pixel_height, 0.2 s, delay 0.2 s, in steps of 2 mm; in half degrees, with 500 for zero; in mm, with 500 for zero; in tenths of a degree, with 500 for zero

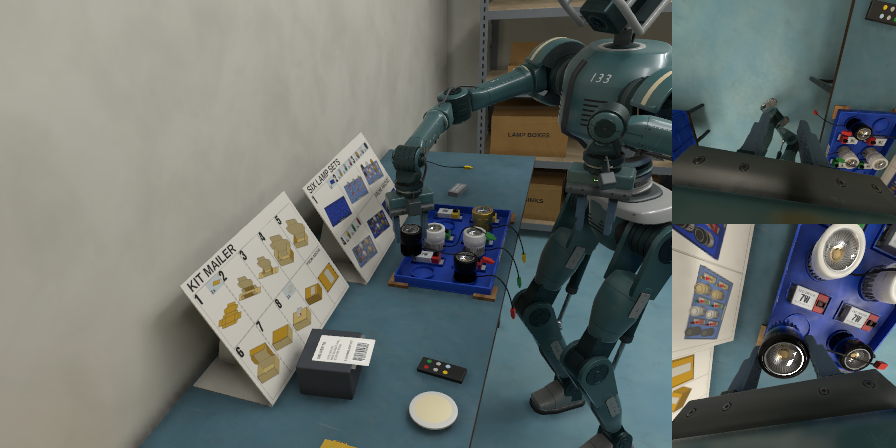R 123 687 1196, 0 100 0, 99 0 17, 58. L 453 548 931, 0 100 0, -85 0 53, 39. Base. Camera 1605, -5 47 88, 100 10 0

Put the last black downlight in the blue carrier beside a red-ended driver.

R412241450500500500494 L593225529 B500500500
